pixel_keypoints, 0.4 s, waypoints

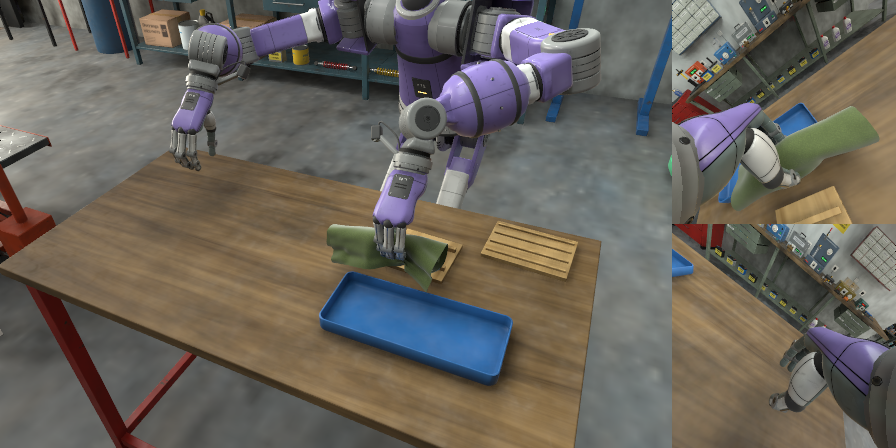R -284 -143 1101, 4 80 60, -39 57 -72, 46, tips 15 16 124, 21 77 125, 4 77 125, -13 78 121. L 95 39 904, 5 79 61, 43 -57 70, 28, tips 16 -14 125, 22 -58 127, 4 -56 127, -13 -60 121. Base. Camera 1510, -4 -80 -60

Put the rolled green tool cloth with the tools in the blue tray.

R356320500377387502358411498t500500500i500500500m500500500r500500500 L595493429593568431587588441t501480497i499514495m500509496r500499500 B500500500
